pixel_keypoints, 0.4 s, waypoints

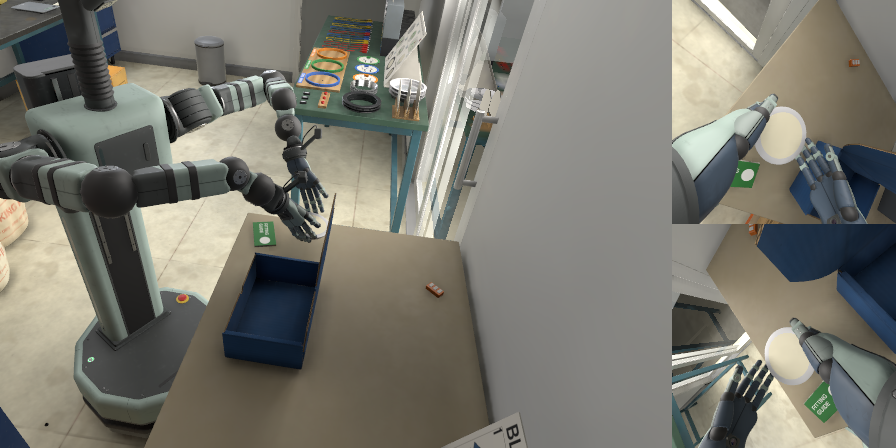R -77 -49 1124, 29 -36 89, 25 92 29, 25, tips 47 87 63, 22 121 81, 3 129 83, -15 122 81. L -72 -63 1144, 6 80 -60, -32 -55 -77, 24, tips 46 -87 62, 23 -120 81, 4 -128 86, -15 -120 83. Base. Camera 1628, 9 -78 -62

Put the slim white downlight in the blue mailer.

R449494499466457500470478498t501500499i500499501m501498504r500498502 L470411498468454500473467494t499500500i500500500m500504504r500501500 B500500500
